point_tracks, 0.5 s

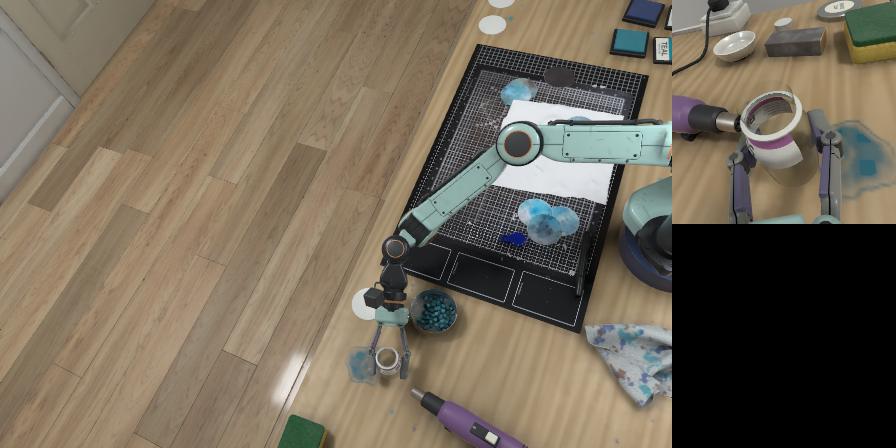R 89 244 912, -8 99 -10, -97 -6 22, 42. Camera 956, -17 -46 -87
0: (392.1, 295.7, 0.924)
1: (405.4, 368.9, 0.905)
2: (369.2, 364.7, 0.918)

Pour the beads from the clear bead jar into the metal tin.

0: (391.7, 296.3, 0.928)
1: (413.4, 370.0, 0.906)
2: (361.5, 364.3, 0.925)
